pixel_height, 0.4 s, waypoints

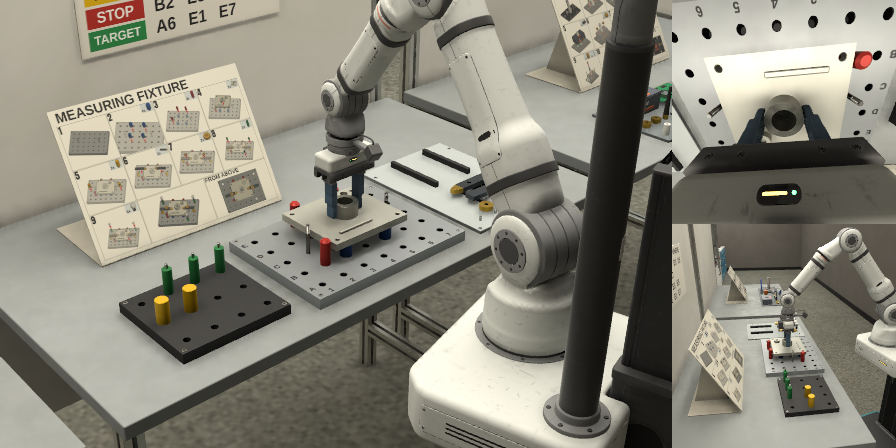R 12 867 1651, 0 100 0, -75 0 -66, 52. Camera 949, 0 48 88, 100 0 0

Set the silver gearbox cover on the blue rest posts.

R344206082499500500512
